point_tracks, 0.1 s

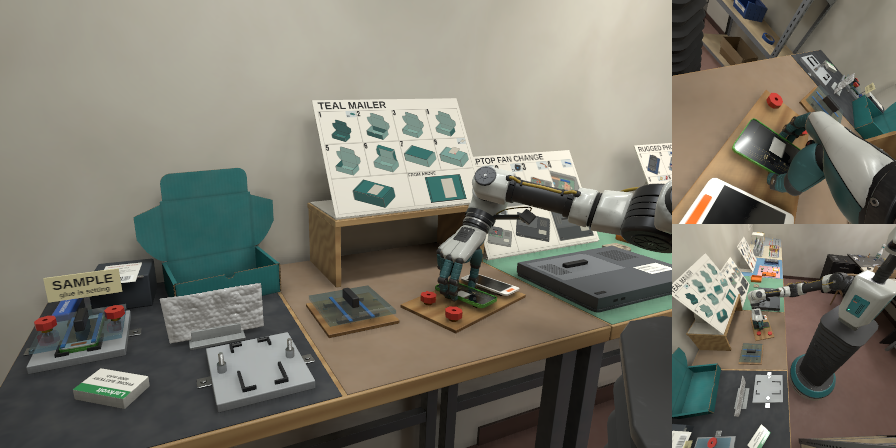R 273 144 959, 0 97 26, -79 15 -60, 54, tips 15 11 124, 24 81 125, 7 81 125, -10 40 64, -21 39 58. Base. Camera 427, -1 -96 -27
0: (464.4, 236.3, 0.928)
1: (470.3, 285.0, 0.981)
2: (449.3, 293.3, 0.937)
3: (0.015, 0.011, 0.124)
4: (0.024, 0.081, 0.125)
5: (0.007, 0.081, 0.125)
6: (-0.010, 0.040, 0.064)
7: (-0.021, 0.039, 0.058)
base: (0.000, 0.000, 0.000)

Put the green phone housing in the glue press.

0: (464.3, 236.0, 0.928)
1: (468.2, 285.5, 0.976)
2: (451.4, 292.1, 0.941)
3: (0.016, 0.027, 0.122)
4: (0.023, 0.071, 0.124)
5: (0.007, 0.072, 0.123)
6: (-0.010, 0.040, 0.061)
7: (-0.020, 0.039, 0.056)
